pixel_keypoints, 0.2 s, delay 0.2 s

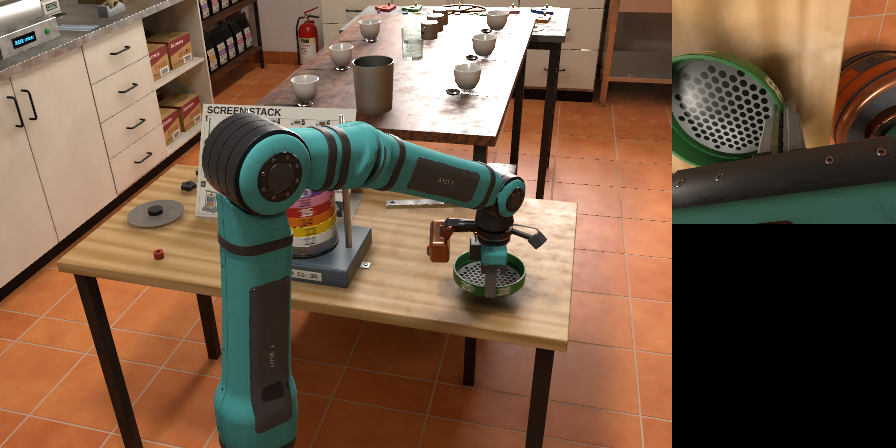R 315 133 1409, 5 87 50, -15 50 -85, 2. Base. Camera 876, -6 -87 -49

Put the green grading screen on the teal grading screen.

R615466465614542465614548468 B500500500
